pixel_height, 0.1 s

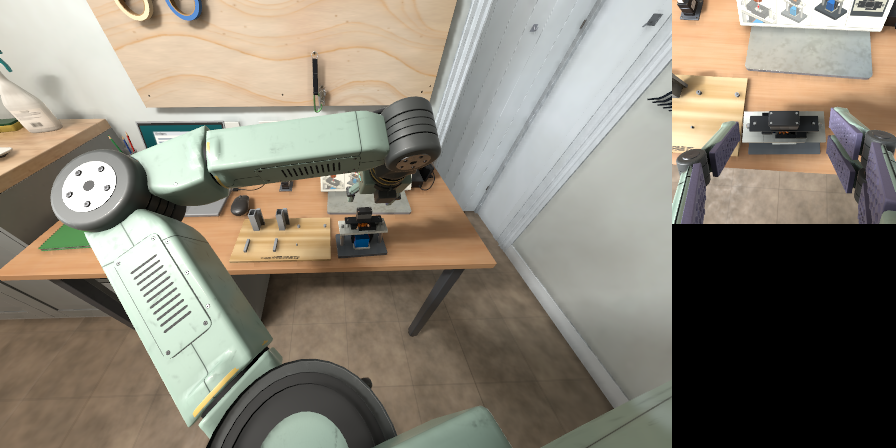R 80 327 420, -5 82 56, 100 0 8, 78. Base. Camera 553, 0 71 71, 100 0 0

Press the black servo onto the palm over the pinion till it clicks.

R371189247500500500512 B500500500
